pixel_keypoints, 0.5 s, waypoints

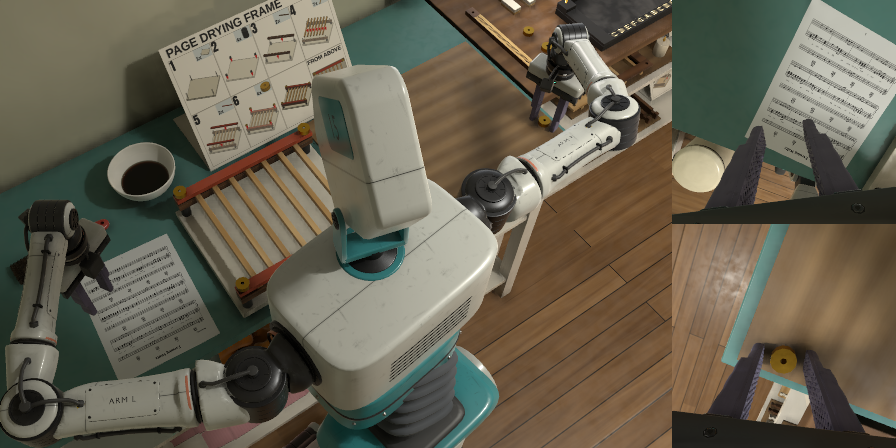R 493 -245 1840, 2 54 84, -75 -55 37, 44. L -441 135 1437, 2 55 84, 42 -76 49, 42. Base. Camera 1438, -2 -55 -84

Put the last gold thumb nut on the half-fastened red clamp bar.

R717290498713348501699337495 L246557500274586500255627500 B500500500
